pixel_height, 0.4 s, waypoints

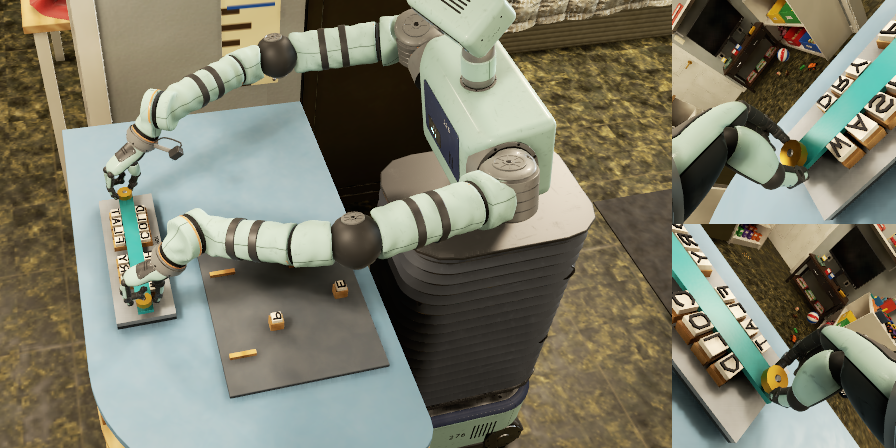R -346 1253 1263, -1 100 -1, -87 -1 -49, 10, tips 5 25 103, 15 56 106, 6 37 58. L -264 1254 984, 0 100 0, 98 0 22, 21, tips 13 -16 105, 13 -63 106, 6 -36 62. Base. Camera 1308, 5 72 69, 100 -8 0

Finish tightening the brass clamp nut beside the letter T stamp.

R123190056500501500512t503491501i502506499m500500500 L142298054t499500500i500500500m500500500 B500500500
